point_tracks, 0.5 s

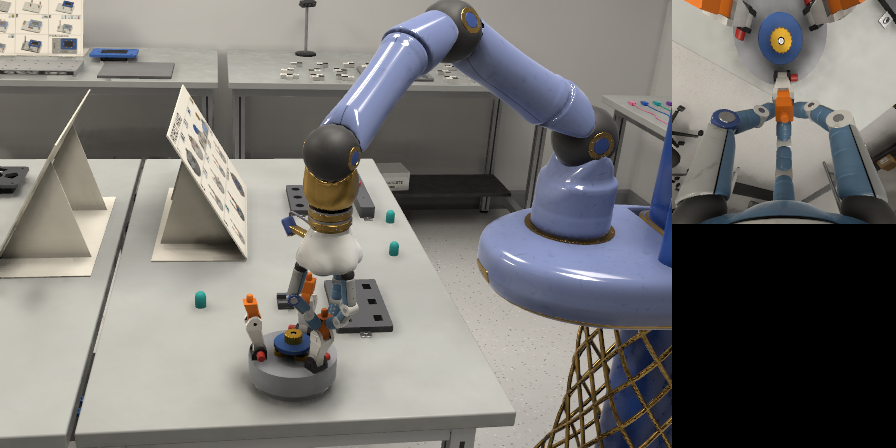R -11 136 1123, -2 91 42, 98 -6 18, 13, tips 0 -17 146, 16 9 146, -7 4 141. Base. Camera 1526, 4 -92 -39
0: (328.6, 243.0, 1.073)
1: (315.6, 319.5, 1.120)
2: (338.4, 317.7, 1.126)
3: (0.000, -0.017, 0.146)
4: (0.016, 0.009, 0.146)
5: (-0.007, 0.004, 0.141)
base: (0.000, 0.000, 0.000)

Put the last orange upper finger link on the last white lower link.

0: (328.6, 243.3, 1.073)
1: (313.7, 319.9, 1.120)
2: (340.0, 317.8, 1.126)
3: (0.000, -0.020, 0.145)
4: (0.019, 0.011, 0.146)
5: (-0.010, 0.006, 0.142)
